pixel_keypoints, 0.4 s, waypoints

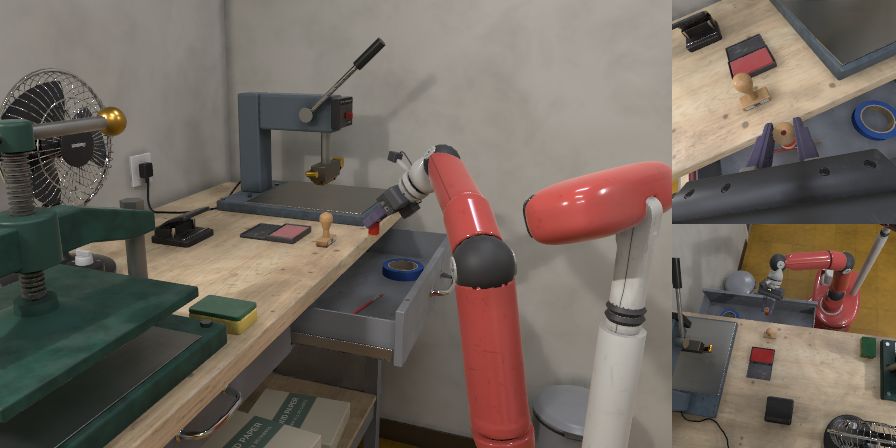R 85 -8 1357, -61 54 58, 56 -22 80, 26. Camera 578, 1 -96 -27

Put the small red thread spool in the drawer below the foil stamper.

R594472546557515554562511538
